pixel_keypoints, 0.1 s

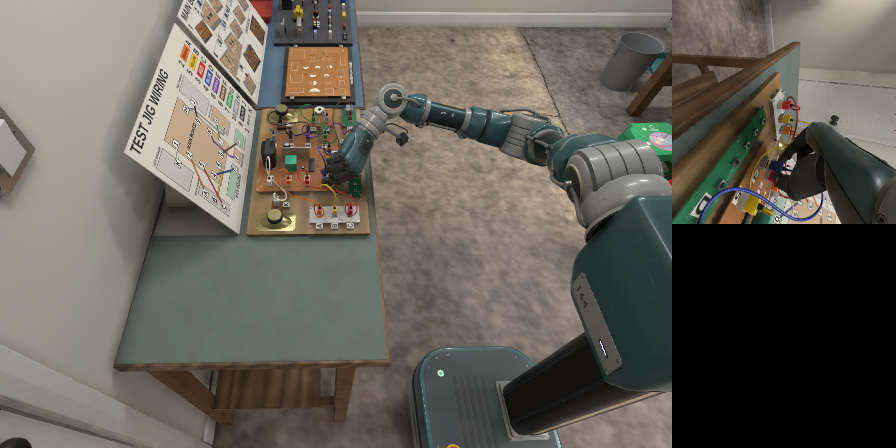R -23 -114 948, -80 35 48, 2 82 -57, 4, tips 15 33 124, 16 58 125, 6 45 63, -10 42 56, -22 42 51. Base. Camera 1550, 1 -57 -82

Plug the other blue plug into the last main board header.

R532392501489422498489431503t501514496i502487495m500500500r500500500l500500500 B500500500
